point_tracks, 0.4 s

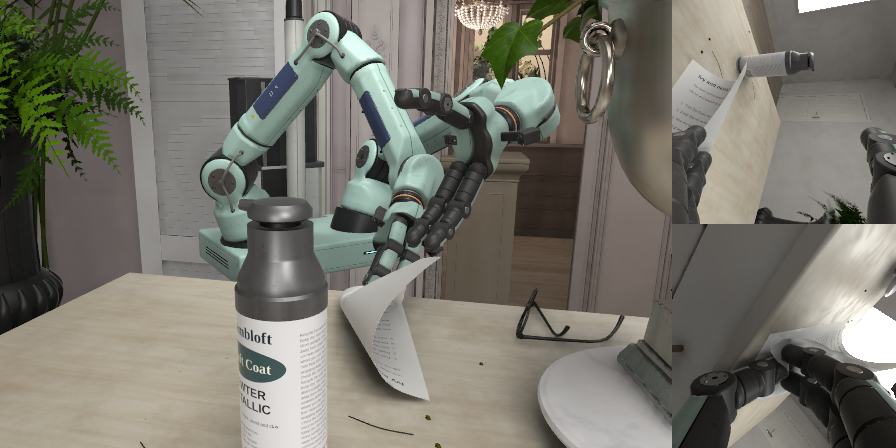R 67 98 809, -30 67 -68, 42 -55 -72, 0, tips 0 -7 177, 15 6 179, -15 7 179. L 102 -66 661, -70 40 -60, -18 -91 -38, 152, tips 0 92 177, 15 -91 178, -15 -91 178. Camera 294, 0 -98 -22
0: (396.8, 234.1, 0.891)
1: (376.4, 291.0, 0.816)
2: (382.7, 284.9, 0.801)
3: (0.000, -0.007, 0.177)
4: (0.015, 0.006, 0.179)
5: (-0.015, 0.007, 0.179)
10: (470.3, 140.8, 0.733)
11: (408.4, 101.2, 0.628)
12: (425.8, 232.6, 0.694)
13: (0.000, 0.092, 0.177)
14: (0.015, -0.091, 0.178)
15: (-0.015, -0.091, 0.178)

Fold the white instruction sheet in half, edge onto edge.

0: (396.7, 234.7, 0.891)
1: (376.2, 291.7, 0.816)
2: (382.6, 285.6, 0.802)
3: (0.000, 0.003, 0.172)
4: (0.015, -0.003, 0.175)
5: (-0.015, -0.002, 0.175)
10: (437.7, 149.0, 0.724)
11: (369.3, 110.3, 0.619)
12: (390.7, 242.5, 0.686)
14: (0.015, -0.091, 0.177)
